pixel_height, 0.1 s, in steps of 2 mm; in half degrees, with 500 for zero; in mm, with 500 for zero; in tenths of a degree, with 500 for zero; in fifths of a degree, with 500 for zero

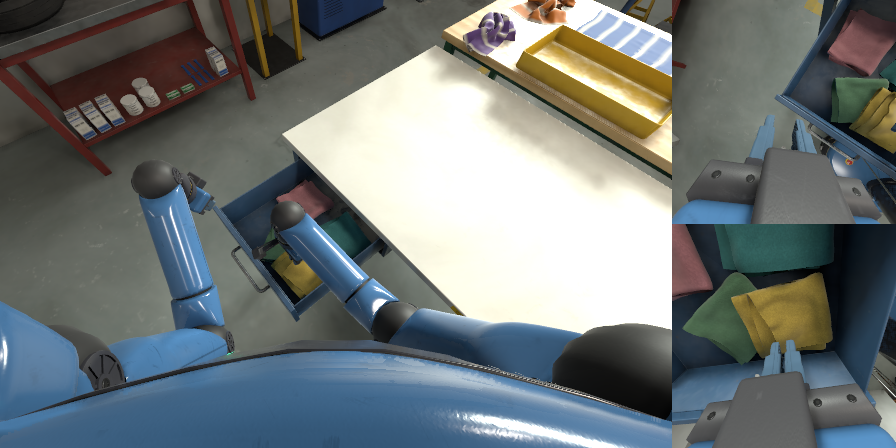R -113 801 322, -4 100 -1, 66 2 -75, 9. L -336 653 416, -6 92 39, 86 25 -45, 28. Base. Head 0 62. Camera 1544, 0 88 47, 100 0 0

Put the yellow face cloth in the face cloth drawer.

R295260360498499501491 L202200446 B500500500
